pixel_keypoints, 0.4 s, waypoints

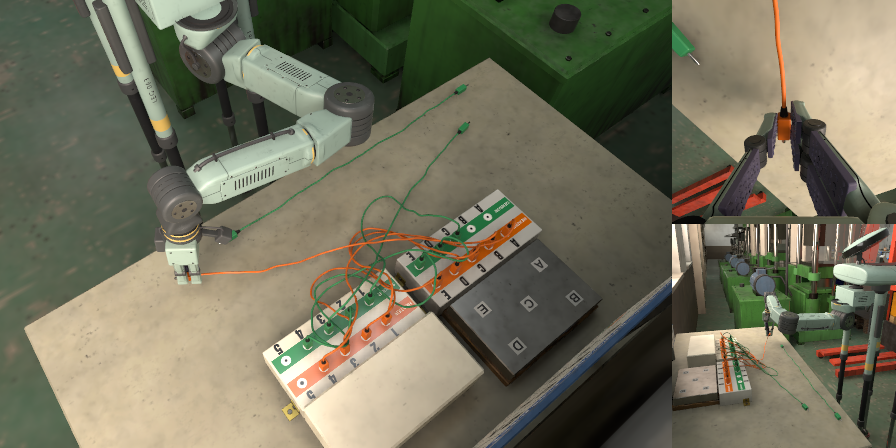R -288 94 1045, -13 58 81, 12 82 -56, 13. Base. Camera 1009, 1 -52 -86

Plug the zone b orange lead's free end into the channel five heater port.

R353520437378579428374592432
